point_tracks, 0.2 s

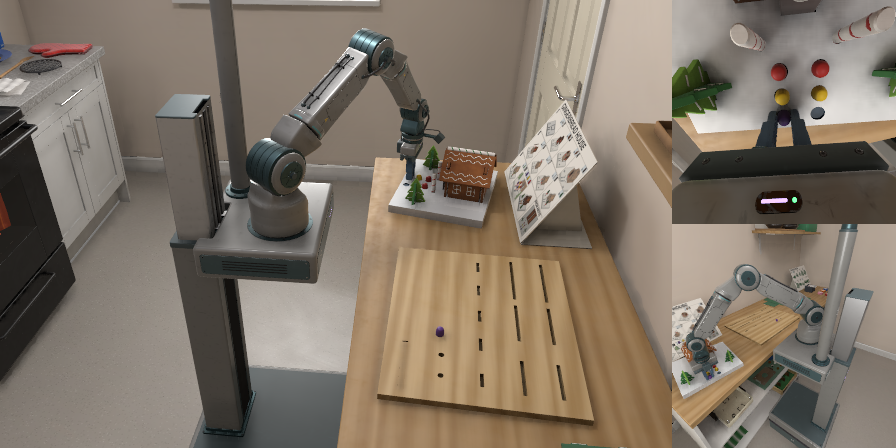R 239 -159 1968, 2 84 55, -34 52 -78, 18. Base. Camera 984, -1 -84 -55
0: (411.3, 139.5, 1.902)
1: (410.8, 170.8, 1.983)
2: (407.9, 176.2, 1.953)
base: (0.000, 0.000, 0.000)

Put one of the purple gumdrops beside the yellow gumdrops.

0: (411.0, 139.7, 1.904)
1: (411.1, 170.0, 1.990)
2: (407.1, 177.4, 1.949)
